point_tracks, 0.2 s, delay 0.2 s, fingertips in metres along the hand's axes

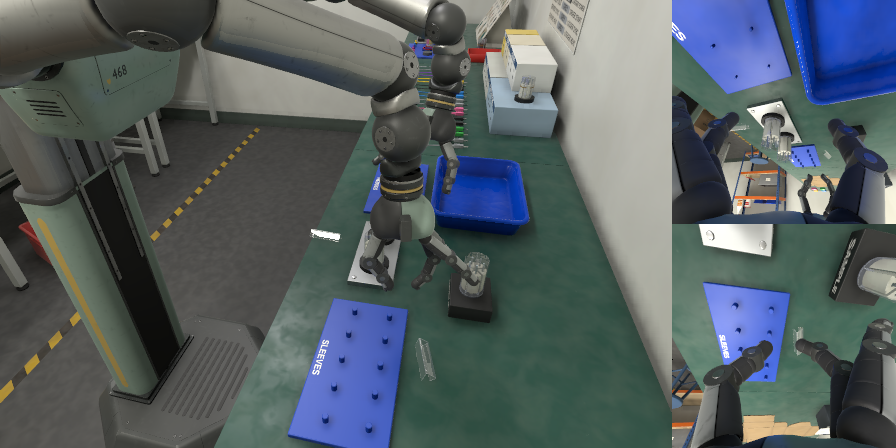R 104 88 668, 8 89 44, 100 -5 -6, 26, tips 0 -22 145, 23 96 135, 0 21 146, -23 103 129. L 182 -99 926, -20 93 30, 80 33 -50, 105, tips 0 62 145, 23 -102 129, 0 -61 147, -23 -102 129. Base. Camera 568, -3 -81 -58
0: (400.8, 209.5, 0.615)
1: (386.7, 280.1, 0.670)
2: (416.3, 278.7, 0.667)
3 thumb: (0.000, -0.022, 0.145)
4 index: (0.023, 0.096, 0.135)
5 middle: (0.000, 0.021, 0.146)
6 ring: (-0.023, 0.103, 0.129)
10: (434.4, 121.3, 0.891)
11: (446.5, 185.4, 0.895)
12: (394.3, 169.3, 0.958)
13 thumb: (0.000, 0.062, 0.145)
14 index: (0.023, -0.102, 0.129)
15 middle: (0.000, -0.061, 0.147)
16 ring: (-0.023, -0.102, 0.129)
base: (0.000, 0.000, 0.000)

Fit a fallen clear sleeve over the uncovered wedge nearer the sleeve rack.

0: (417.1, 237.5, 0.607)
1: (401.2, 308.4, 0.657)
2: (431.4, 306.9, 0.655)
3 thumb: (0.000, -0.023, 0.145)
4 index: (0.023, 0.100, 0.132)
5 middle: (0.000, 0.020, 0.146)
10: (434.3, 121.5, 0.891)
11: (446.5, 185.6, 0.896)
12: (394.1, 169.4, 0.958)
13 thumb: (0.000, 0.063, 0.145)
